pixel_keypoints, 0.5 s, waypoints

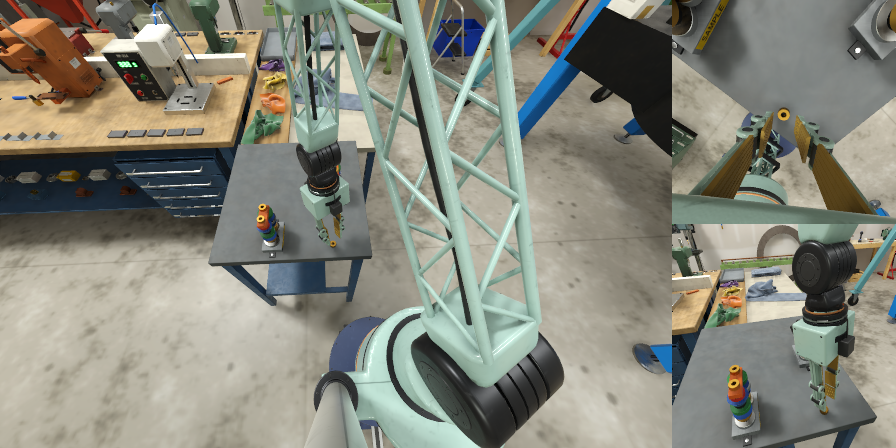R -13 40 812, 9 62 78, 81 -50 31, 40. Camera 793, 0 -51 -86

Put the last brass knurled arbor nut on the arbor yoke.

R492484506489521505502511501
